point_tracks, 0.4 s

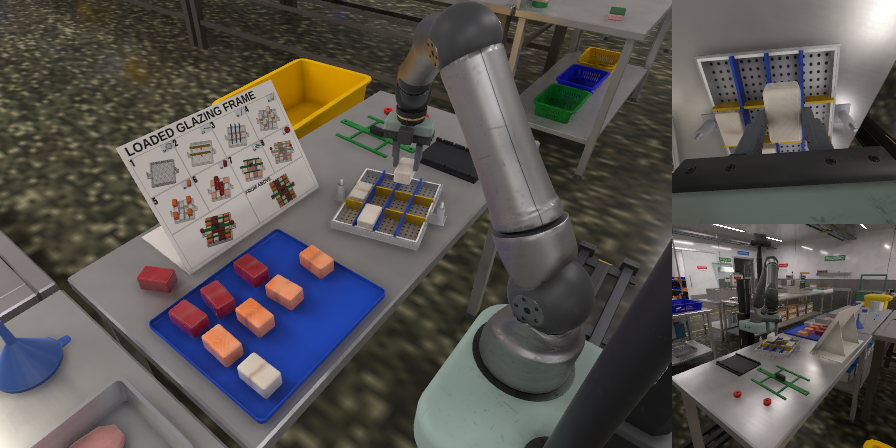R 173 -149 1152, 1 76 65, 93 23 -29, 41. Base. Camera 749, -1 -76 -65
0: (409.6, 118.1, 1.074)
1: (393.3, 159.9, 1.161)
2: (417.3, 164.7, 1.143)
base: (0.000, 0.000, 0.000)

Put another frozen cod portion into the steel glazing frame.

0: (412.9, 122.0, 1.107)
1: (397.1, 162.4, 1.193)
2: (419.7, 167.1, 1.176)
